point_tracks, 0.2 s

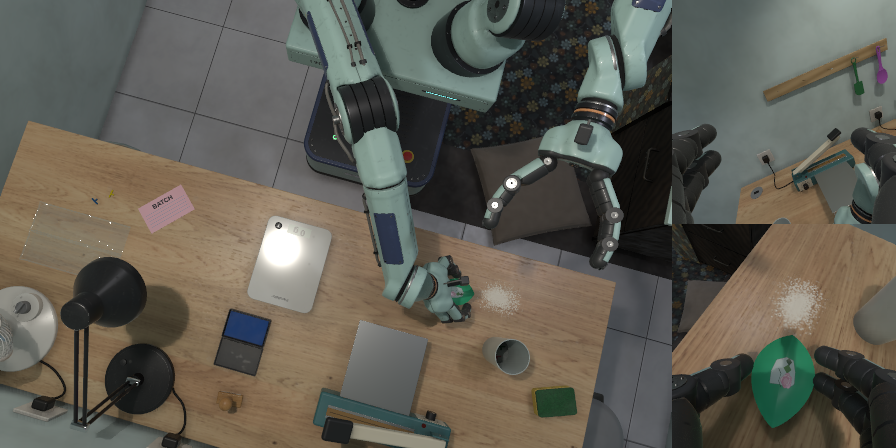R 299 165 1231, 58 17 80, 7 97 -25, 61, tips 0 -43 177, 15 41 178, -15 41 178. L 317 17 759, -37 93 2, -86 -36 36, 139, tips 0 82 177, 15 -80 178, -15 -80 178. Camera 1292, 1 -13 -99
0: (436.2, 287.0, 1.135)
1: (454.5, 273.6, 1.241)
2: (458.7, 306.8, 1.221)
3: (0.000, -0.043, 0.177)
4: (0.015, 0.041, 0.178)
5: (-0.015, 0.041, 0.178)
10: (574.8, 160.4, 0.757)
11: (493.1, 215.6, 0.788)
12: (599.8, 253.9, 0.731)
13: (0.000, 0.082, 0.177)
14: (0.015, -0.080, 0.178)
15: (-0.015, -0.080, 0.178)

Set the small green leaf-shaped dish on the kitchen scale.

0: (420.5, 281.6, 1.122)
1: (441.7, 272.0, 1.227)
2: (442.2, 304.6, 1.207)
3: (0.000, -0.042, 0.177)
4: (0.015, 0.040, 0.178)
10: (574.5, 161.1, 0.758)
11: (496.7, 217.5, 0.787)
12: (595.2, 252.9, 0.734)
13: (0.000, 0.075, 0.177)
14: (0.015, -0.076, 0.178)
15: (-0.015, -0.076, 0.178)
